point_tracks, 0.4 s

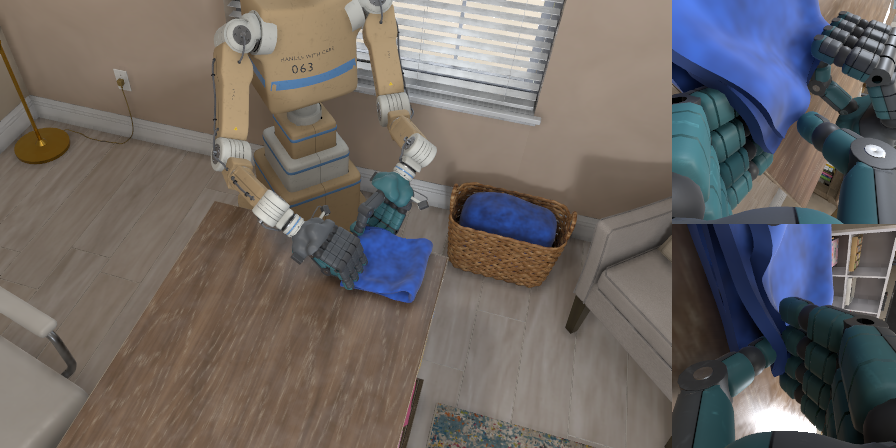R 40 123 1676, 78 61 15, 46 -38 -80, 0, tips 0 -18 180, 43 6 183, 14 6 183, -14 6 183, -43 6 183. L 79 17 1767, -56 82 3, -41 -25 -88, 26, tips 0 27 180, 43 -24 183, 14 -24 183, -14 -24 183, -43 -24 183. Camera 2145, 0 -68 -73
0: (314.4, 242.0, 1.659)
1: (348.4, 271.2, 1.684)
2: (352.0, 268.7, 1.668)
3: (0.000, -0.018, 0.180)
4: (0.043, 0.006, 0.183)
5: (0.014, 0.006, 0.183)
6: (-0.014, 0.006, 0.183)
7: (-0.043, 0.006, 0.183)
10: (388.3, 193.2, 1.763)
11: (360.5, 227.2, 1.747)
12: (366.6, 231.2, 1.787)
13: (0.000, 0.027, 0.180)
14: (0.043, -0.024, 0.183)
15: (0.014, -0.024, 0.183)
16: (-0.014, -0.024, 0.183)
17: (-0.043, -0.024, 0.183)

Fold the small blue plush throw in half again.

0: (314.5, 241.9, 1.659)
1: (348.5, 271.1, 1.685)
2: (352.1, 268.7, 1.669)
3: (0.000, 0.006, 0.168)
4: (0.043, -0.005, 0.178)
5: (0.014, -0.005, 0.178)
6: (-0.014, -0.005, 0.178)
7: (-0.043, -0.005, 0.178)
10: (389.2, 191.0, 1.766)
11: (361.5, 224.9, 1.750)
12: (367.6, 228.9, 1.790)
13: (0.000, 0.028, 0.180)
15: (0.014, -0.025, 0.183)
16: (-0.014, -0.025, 0.183)
